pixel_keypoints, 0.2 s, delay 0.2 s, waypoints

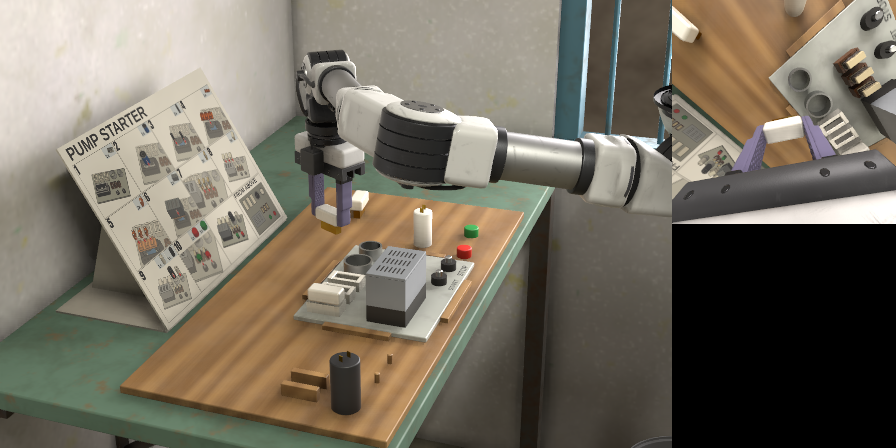R -8 -18 1725, 2 91 41, 66 29 -69, 49. Camera 791, -3 -91 -41

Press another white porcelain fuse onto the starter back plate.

R495417444479525439515535451
